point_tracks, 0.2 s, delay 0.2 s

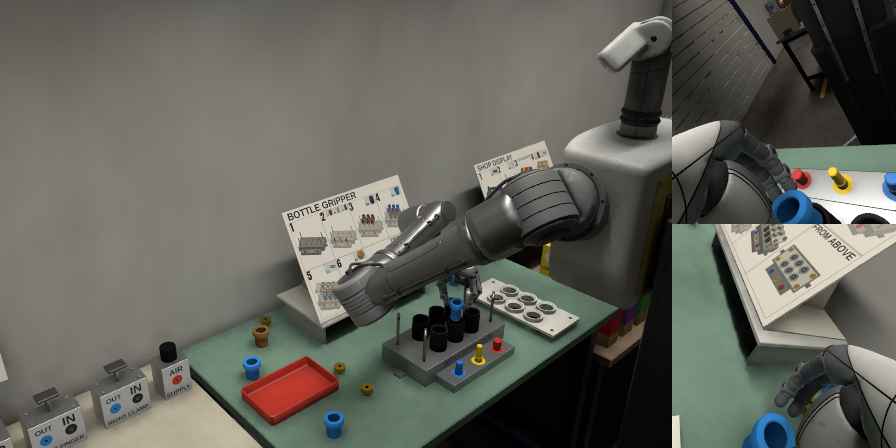R 366 135 1978, 0 91 42, -100 -3 8, 54, tips 13 16 134, 26 86 136, 7 86 136, -11 44 71. L 302 194 1611, 1 91 42, -99 -6 16, 29, tips 15 -27 134, 25 -72 135, 7 -72 135, -11 -45 64. Base. Camera 1016, -1 -91 -42
0: (457.8, 231.8, 1.928)
1: (466.9, 267.7, 1.975)
2: (442.5, 266.8, 1.981)
3: (0.013, 0.016, 0.134)
4: (0.026, 0.086, 0.136)
5: (0.007, 0.086, 0.136)
6: (-0.011, 0.044, 0.071)
10: (459.7, 258.2, 1.561)
11: (446.3, 300.0, 1.615)
12: (466.2, 301.6, 1.607)
13: (0.015, -0.027, 0.134)
14: (0.025, -0.072, 0.135)
15: (0.007, -0.072, 0.135)
16: (-0.011, -0.045, 0.064)
base: (0.000, 0.000, 0.000)

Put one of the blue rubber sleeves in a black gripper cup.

0: (457.9, 234.2, 1.930)
1: (467.0, 269.9, 1.978)
2: (442.7, 269.0, 1.983)
3: (0.013, 0.015, 0.134)
6: (-0.011, 0.044, 0.070)
10: (459.3, 266.8, 1.571)
11: (448.9, 308.3, 1.624)
12: (462.8, 309.5, 1.619)
13: (0.013, -0.033, 0.133)
14: (0.026, -0.070, 0.135)
15: (0.007, -0.069, 0.134)
